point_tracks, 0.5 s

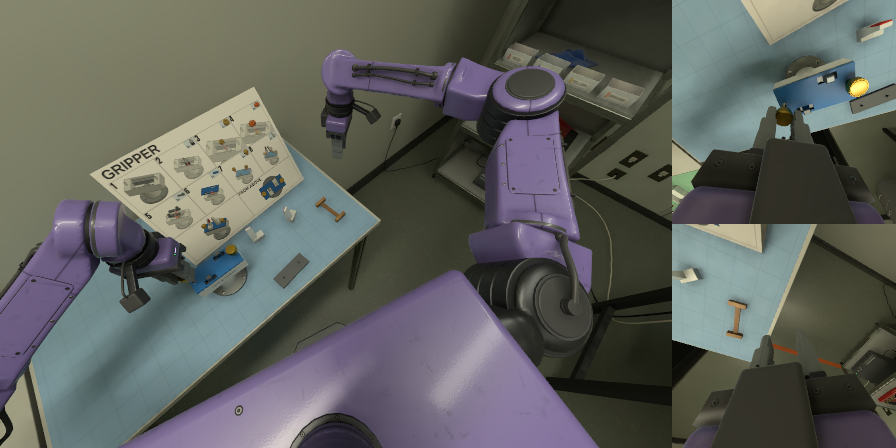R 9 -218 681, 0 50 86, 24 -84 49, 34. L -333 111 504, 1 50 87, 98 -18 10, 23. Camera 627, 0 -50 -87
0: (338.8, 110.4, 0.577)
1: (336.1, 154.7, 0.668)
2: (340.4, 141.9, 0.694)
10: (140.1, 252.7, 0.400)
11: (191.1, 272.4, 0.506)
12: (170.1, 276.5, 0.502)

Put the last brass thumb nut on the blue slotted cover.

0: (339.0, 110.5, 0.577)
1: (336.2, 154.8, 0.668)
2: (340.5, 142.0, 0.694)
10: (143.3, 254.2, 0.405)
11: (187.5, 274.3, 0.510)
12: (177.7, 276.4, 0.508)
